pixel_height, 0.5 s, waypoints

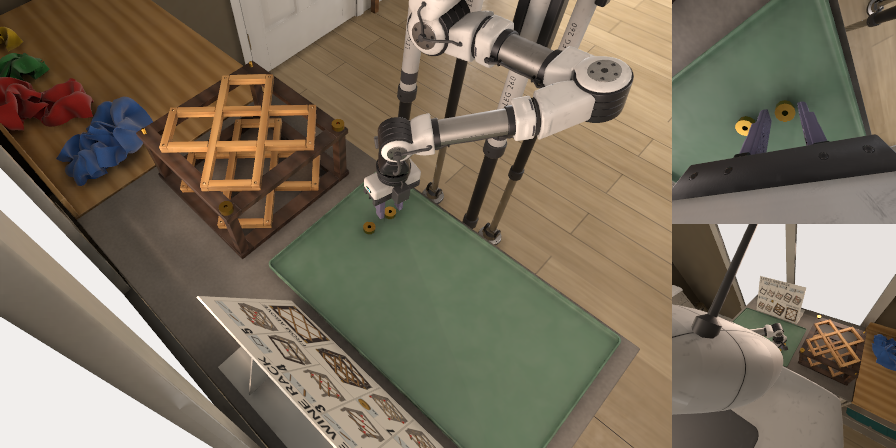R 83 901 623, 0 100 0, 88 0 48, 38. Base. Camera 934, -3 84 54, 100 4 0

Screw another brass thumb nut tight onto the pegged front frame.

R389210023500500500501 B500500500
